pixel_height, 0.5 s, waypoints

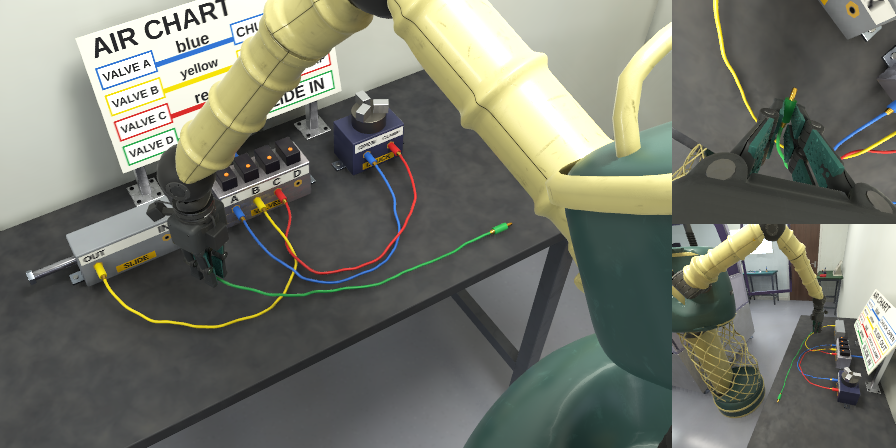R -234 1046 829, 0 100 0, 56 0 83, 12. Base. Camera 1131, -1 75 66, 100 2 0

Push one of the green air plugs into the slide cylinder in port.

R184254075500548500488 B500500500
